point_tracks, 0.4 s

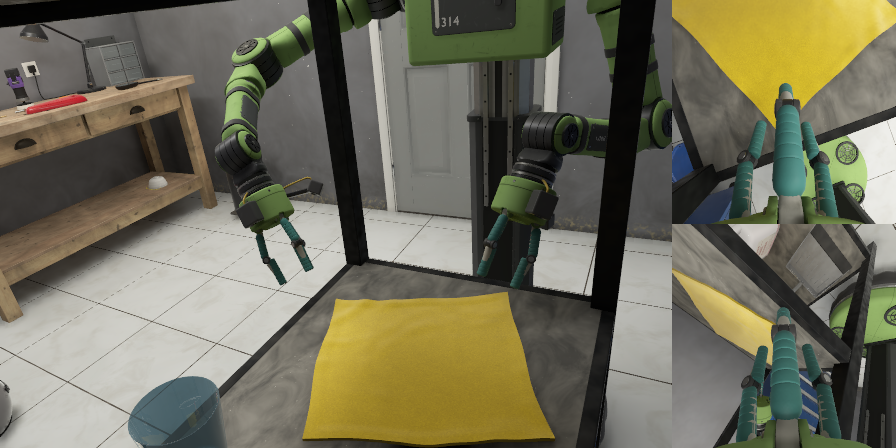R -65 78 829, 47 88 -7, -44 30 84, 54. L 246 75 745, -35 93 4, -88 -35 33, 54. Camera 1172, -14 -90 -42
0: (265.7, 206.8, 0.837)
1: (305.8, 263.3, 0.797)
2: (289.6, 272.6, 0.860)
10: (522.5, 199.1, 0.740)
11: (470.8, 262.7, 0.757)
12: (517.8, 280.8, 0.733)

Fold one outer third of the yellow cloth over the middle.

0: (303.8, 217.2, 0.799)
1: (347.6, 276.4, 0.756)
2: (328.4, 286.2, 0.819)
10: (522.4, 201.1, 0.742)
11: (470.8, 264.6, 0.759)
12: (517.7, 282.7, 0.734)
